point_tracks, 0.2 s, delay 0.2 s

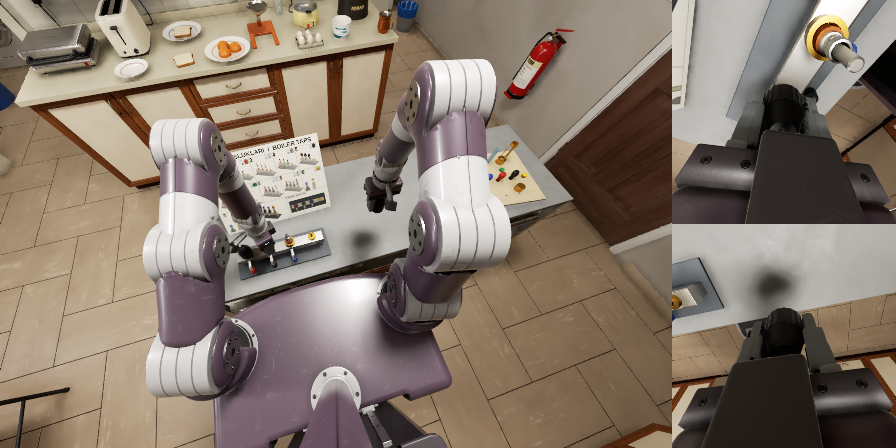R 131 -62 784, 0 46 89, 96 -24 12, 41. L -235 75 853, -1 47 88, 58 72 -38, 42. Base. Camera 1714, 0 -46 -89
0: (383.3, 179.9, 0.678)
1: (367.5, 205.6, 0.780)
2: (385.9, 201.2, 0.788)
10: (256.8, 229.2, 0.747)
11: (270.7, 251.8, 0.841)
12: (262.1, 238.0, 0.865)
base: (0.000, 0.000, 0.000)

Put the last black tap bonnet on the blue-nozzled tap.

0: (383.2, 179.9, 0.677)
1: (368.0, 205.5, 0.780)
2: (385.4, 201.3, 0.787)
10: (256.7, 229.3, 0.746)
11: (272.1, 254.4, 0.836)
12: (260.6, 235.9, 0.868)
